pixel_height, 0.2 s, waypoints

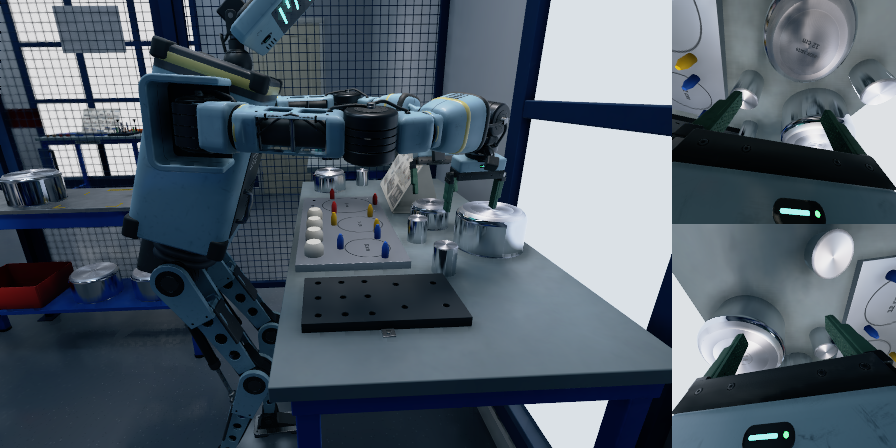R 323 263 845, -1 99 14, -99 1 -16, 108. L 289 273 1040, 5 95 -30, 99 0 15, 110. Base. Camera 406, 0 34 94, 100 1 0

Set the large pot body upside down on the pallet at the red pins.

R470203144499499500500 L434188133500501500500 B552491500
